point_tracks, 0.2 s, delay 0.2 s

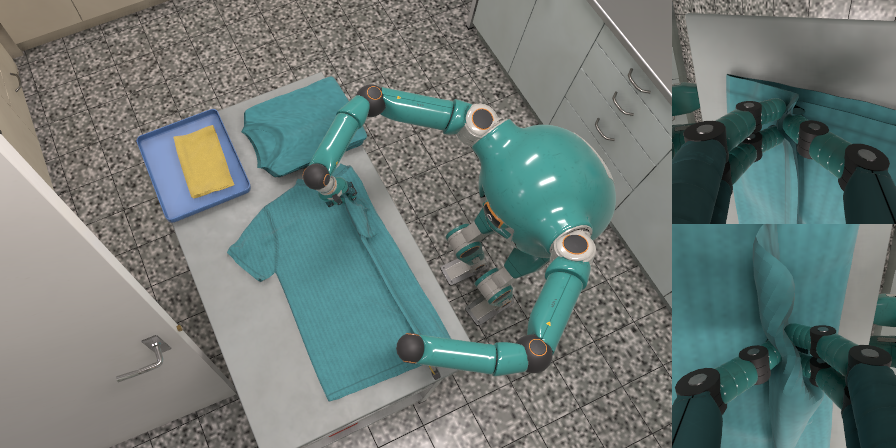R 28 -77 1939, 35 22 91, 83 -52 -19, 0, tips 0 -7 144, 12 8 146, -12 8 146. L 264 355 1756, 34 22 91, -84 52 19, 0, tips 0 8 146, 12 -7 148, -12 -7 148. Base. Camera 1794, -1 -40 -92
0: (330.3, 187.3, 1.830)
1: (341.5, 199.7, 1.941)
2: (347.0, 196.3, 1.937)
3: (0.000, -0.007, 0.144)
4: (0.012, 0.008, 0.146)
5: (-0.012, 0.008, 0.146)
10: (420.4, 349.2, 1.646)
11: (426.8, 352.7, 1.758)
12: (433.1, 349.3, 1.754)
13: (0.000, 0.008, 0.146)
14: (0.012, -0.007, 0.148)
15: (-0.012, -0.007, 0.148)
base: (0.000, 0.000, 0.000)

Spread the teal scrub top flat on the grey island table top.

0: (330.3, 187.2, 1.830)
1: (341.5, 199.7, 1.941)
2: (347.0, 196.3, 1.937)
3: (0.000, 0.008, 0.136)
4: (0.012, -0.004, 0.140)
5: (-0.012, -0.005, 0.140)
13: (0.000, -0.013, 0.135)
14: (0.012, 0.011, 0.139)
15: (-0.012, 0.011, 0.139)
